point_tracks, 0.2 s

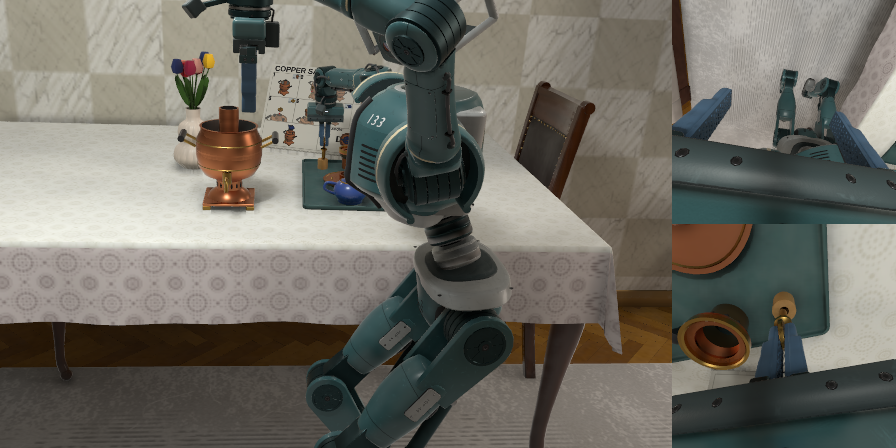R -37 -258 2264, -5 88 47, -100 -2 -7, 4. L -135 -200 1128, -5 93 37, -10 -37 92, 110. Base. Camera 1466, 5 -93 -37
0: (324.8, 103.9, 2.209)
1: (327.1, 140.7, 2.265)
2: (319.3, 140.5, 2.264)
10: (248.6, 15.4, 1.084)
11: (249.0, 86.7, 1.188)
12: (247.8, 103.9, 1.068)
base: (0.000, 0.000, 0.000)

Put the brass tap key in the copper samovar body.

0: (324.9, 100.1, 2.203)
1: (327.2, 137.1, 2.260)
2: (319.5, 136.9, 2.258)
10: (248.7, 15.4, 1.084)
11: (249.0, 86.7, 1.188)
12: (247.8, 103.9, 1.068)
